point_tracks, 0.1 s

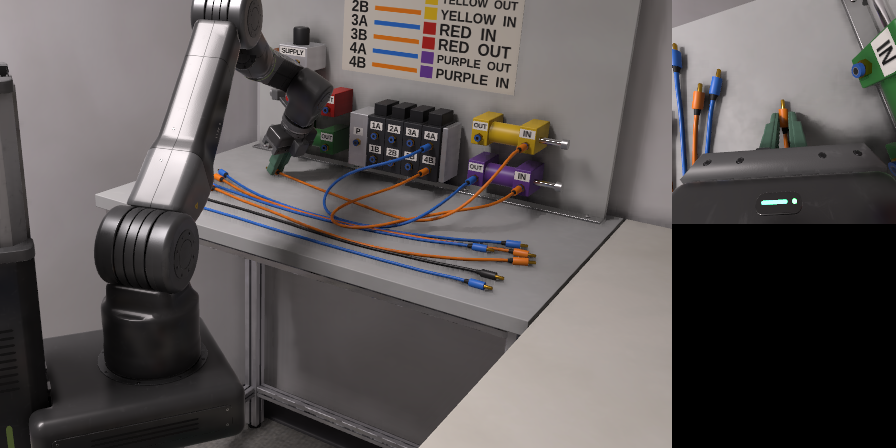R -137 -128 1852, -38 67 64, 71 -23 66, 12. Base. Camera 565, 4 -93 -36
0: (293.2, 127.7, 1.775)
1: (269.3, 168.1, 1.841)
2: (280.1, 165.6, 1.862)
base: (0.000, 0.000, 0.000)

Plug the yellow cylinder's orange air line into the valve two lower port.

0: (294.1, 120.5, 1.764)
1: (272.8, 160.7, 1.836)
2: (280.0, 159.3, 1.848)
